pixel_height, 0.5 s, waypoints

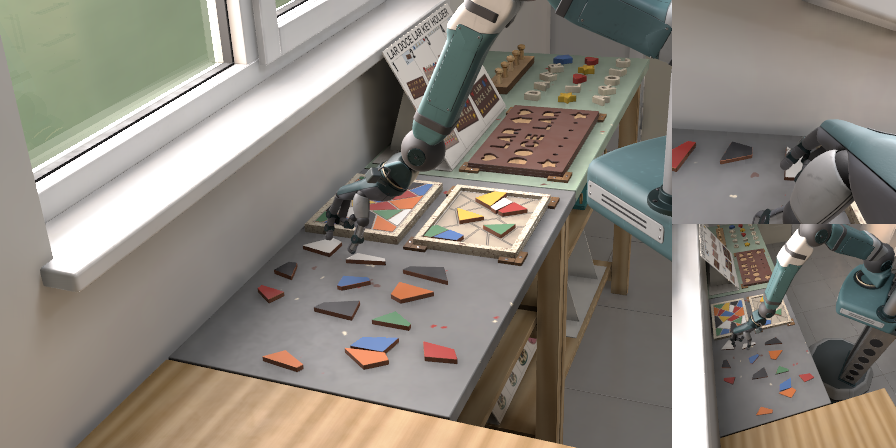R -55 809 1581, -37 89 -26, -58 -1 81, 35, tips 15 12 124, 15 81 126, 6 44 75. Base. Camera 866, -4 44 90, 100 8 0

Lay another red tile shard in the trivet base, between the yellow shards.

R279271039492493509501t500500500i500500500m500500500 B500500500
